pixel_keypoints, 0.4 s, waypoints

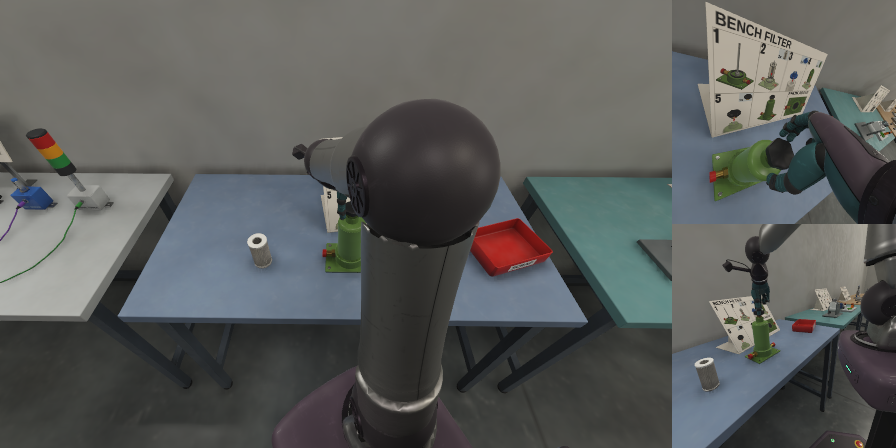R 43 -43 755, -1 68 73, 66 -54 51, 60, tips 15 9 124, 24 84 125, 7 84 125, -10 40 66, -22 39 59. Base. Camera 742, 0 -68 -73

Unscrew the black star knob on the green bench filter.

R517416500499472533532476468t500500500i500500500m500500500r500499499l501499498 B500499500
